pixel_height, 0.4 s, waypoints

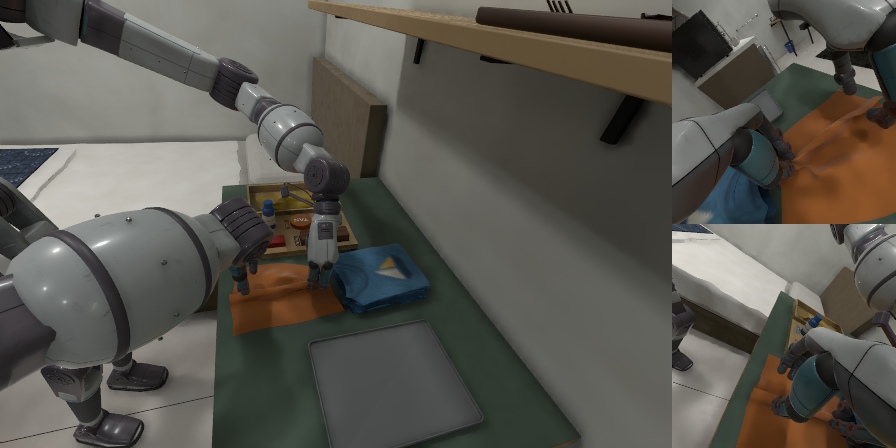R -160 525 491, 0 100 1, -12 -1 99, 40, tips 21 28 153, 34 88 155, 9 88 154. L 1 556 519, 0 100 -1, -14 1 99, 0, tips 25 -45 153, 34 -63 155, 9 -58 153. Base. Camera 590, 5 59 81, 100 -8 0

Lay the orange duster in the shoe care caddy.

R247291016500500500501t500500500i499500500m500500500 L316281034t498484495i498509496m499506497 B500500500
